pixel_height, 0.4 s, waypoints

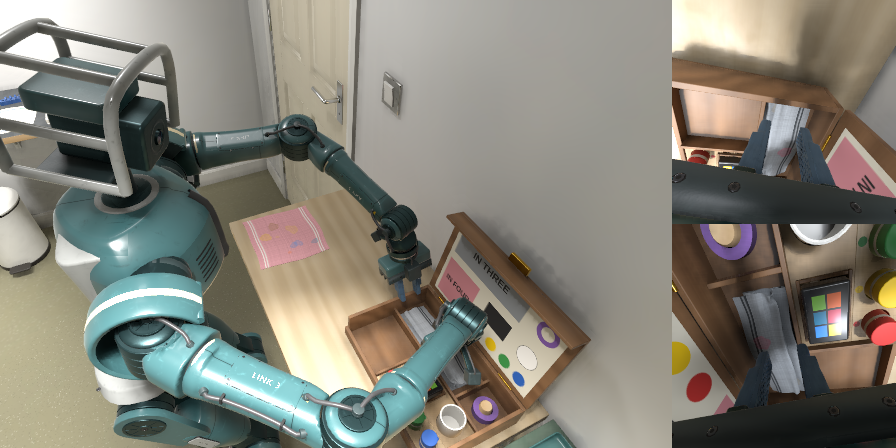R 235 853 483, 3 97 24, -90 13 -42, 30. L 177 836 630, 20 97 -13, 90 -13 42, 31. Base. Camera 944, 0 70 72, 100 0 0

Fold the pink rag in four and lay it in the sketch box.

R391303118498501504500 L364246150497502504500 B500500500
